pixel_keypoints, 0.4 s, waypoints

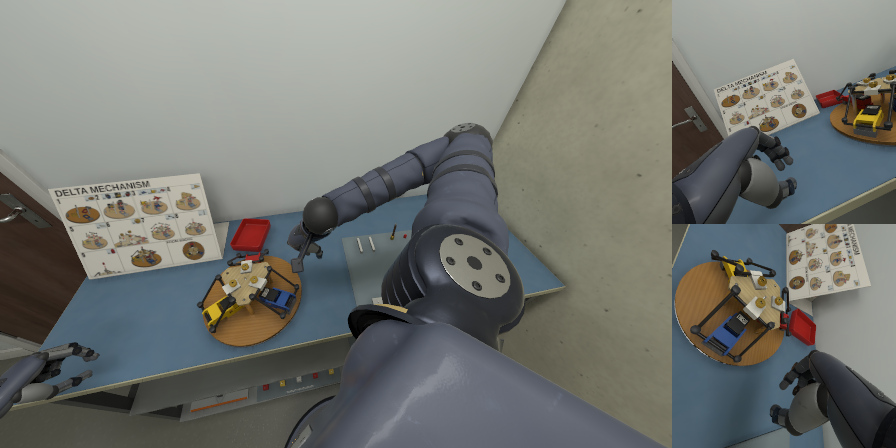R -66 84 633, 31 53 79, -88 -16 45, 13, tips 15 27 124, 15 66 125, 6 43 74, -10 40 66, -21 39 59. L -544 309 487, 27 34 90, 19 90 -40, 16, tips 15 -31 124, 24 -62 125, 6 -63 125, -10 -40 66, -21 -39 59. Base. Head -55 46. Camera 666, 0 -70 -72

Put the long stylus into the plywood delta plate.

R512472623524513602516512590t500501500i500500500m500500500r500500500l500500500 L161734500248728497253694502t500500500i500499500r500500500l500500500 B500500500
